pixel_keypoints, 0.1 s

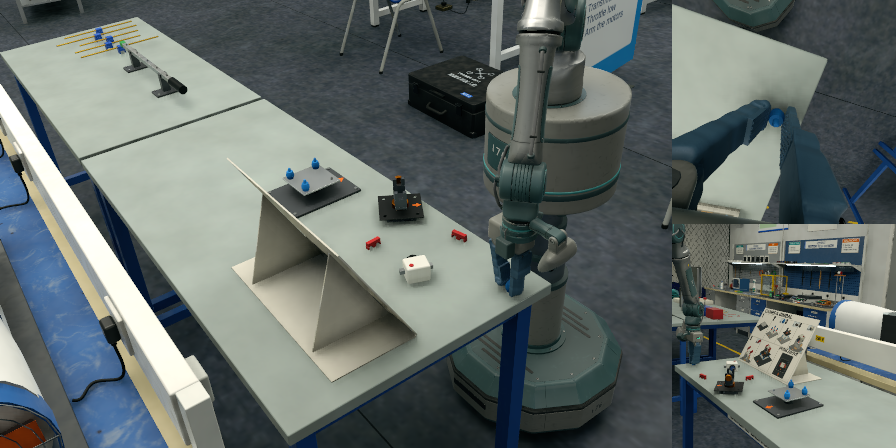R 356 126 1355, 9 82 57, 55 44 -71, 18. Base. Camera 915, -9 -82 -56

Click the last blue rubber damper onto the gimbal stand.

R680519499671586497681597501 B500500500
